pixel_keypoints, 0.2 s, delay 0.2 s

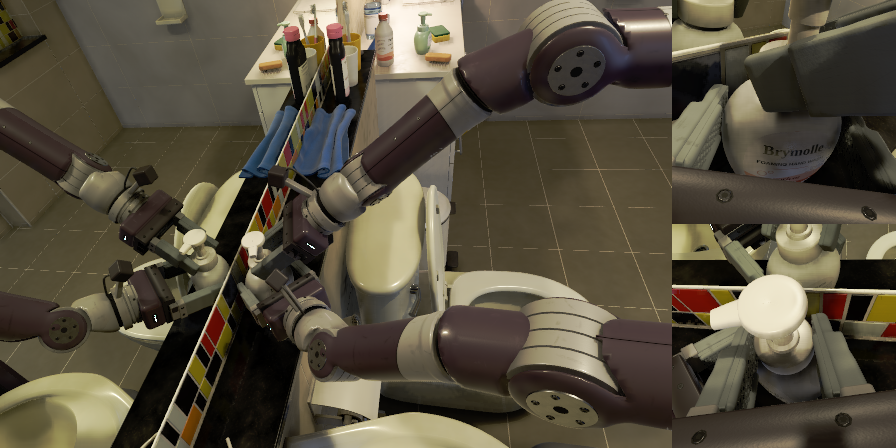R -118 56 703, -73 54 43, -8 -68 73, 43. L -113 91 733, -52 -35 78, 82 -47 34, 82. Camera 616, -13 -71 -69

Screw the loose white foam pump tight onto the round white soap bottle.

R477518463422574507435535496 L466633502453564497415597510
